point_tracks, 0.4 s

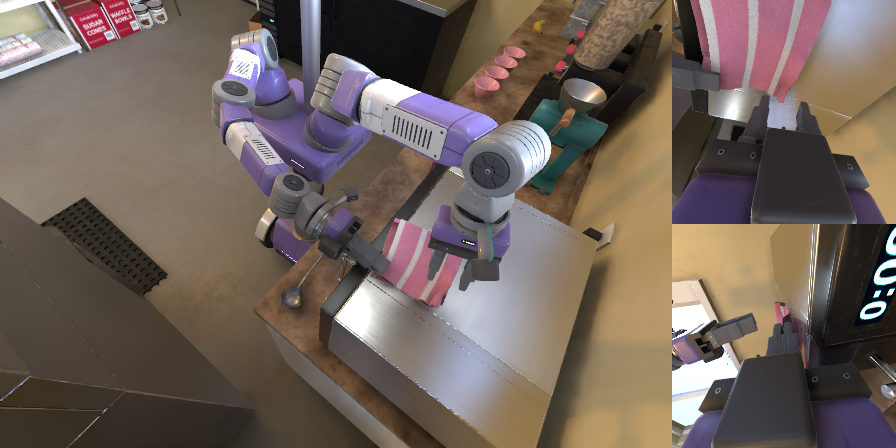R 83 78 561, 79 60 -13, -25 51 82, 2. L 185 84 494, -1 70 71, 92 28 -26, 40. Camera 825, 6 -54 -84
0: (329.0, 226.4, 0.577)
1: (382.0, 262.5, 0.552)
2: (377.4, 267.3, 0.570)
10: (472.5, 222.7, 0.409)
11: (466.7, 280.0, 0.486)
12: (429.1, 267.9, 0.502)

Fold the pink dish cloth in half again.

0: (329.1, 224.8, 0.572)
1: (383.8, 259.9, 0.542)
2: (376.8, 267.4, 0.570)
10: (472.4, 222.9, 0.409)
11: (466.6, 280.2, 0.486)
12: (429.0, 268.1, 0.502)
